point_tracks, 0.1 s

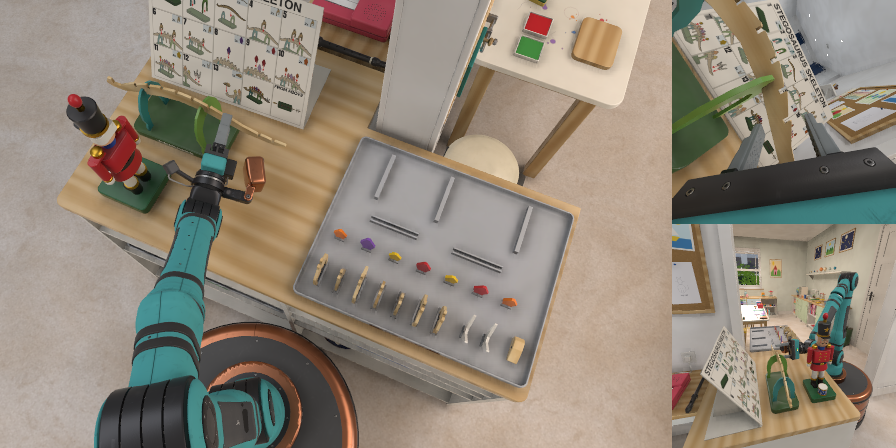R -242 -215 1150, 19 -94 29, 26 -24 -94, 56. Base. Camera 1146, 1 -34 -94
0: (210.4, 174.8, 1.116)
1: (223.4, 131.8, 1.186)
2: (225.5, 117.5, 1.114)
base: (0.000, 0.000, 0.000)

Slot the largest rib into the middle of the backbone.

0: (207.9, 176.6, 1.098)
1: (221.3, 132.8, 1.168)
2: (223.3, 118.4, 1.097)
